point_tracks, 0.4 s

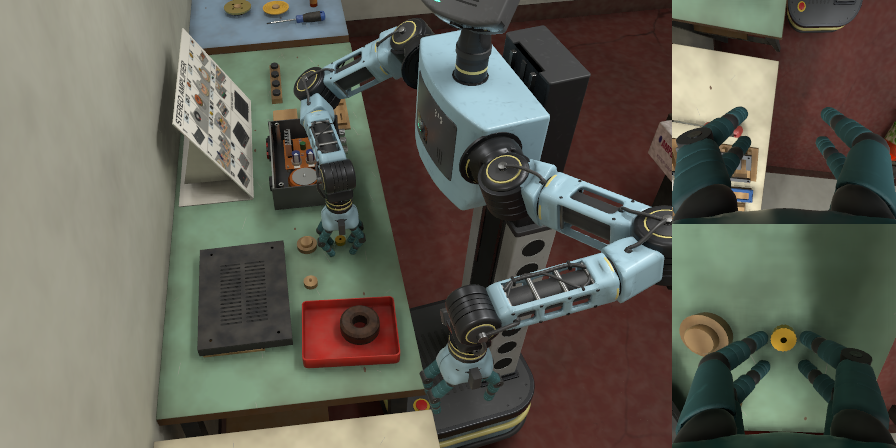R 13 50 1592, 4 69 73, 99 -10 4, 32, tips 18 -24 131, 19 24 131, -19 24 131, -19 -24 131. L 208 283 1136, 4 69 73, 97 -21 14, 76, tips 19 46 131, 19 -46 131, -19 -46 131, -19 46 132. Base. Camera 2030, -4 -68 -73
0: (338.4, 208.5, 1.504)
1: (329.4, 245.1, 1.591)
2: (351.2, 242.8, 1.593)
3: (0.018, -0.024, 0.131)
4: (0.019, 0.024, 0.131)
5: (-0.019, 0.024, 0.131)
6: (-0.019, -0.024, 0.131)
10: (465.1, 351.8, 1.049)
11: (484.5, 383.9, 1.143)
12: (431.1, 397.5, 1.129)
13: (0.019, 0.046, 0.131)
14: (0.019, -0.046, 0.131)
15: (-0.019, -0.046, 0.131)
16: (-0.019, 0.046, 0.132)
base: (0.000, 0.000, 0.000)

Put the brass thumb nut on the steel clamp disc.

0: (338.1, 208.6, 1.503)
1: (333.0, 244.9, 1.590)
2: (347.2, 243.4, 1.591)
3: (0.018, -0.013, 0.131)
4: (0.019, 0.015, 0.131)
5: (-0.019, 0.015, 0.131)
6: (-0.019, -0.015, 0.131)
10: (465.1, 351.8, 1.049)
11: (484.4, 383.9, 1.143)
12: (431.2, 397.5, 1.129)
13: (0.019, 0.046, 0.130)
15: (-0.019, -0.046, 0.130)
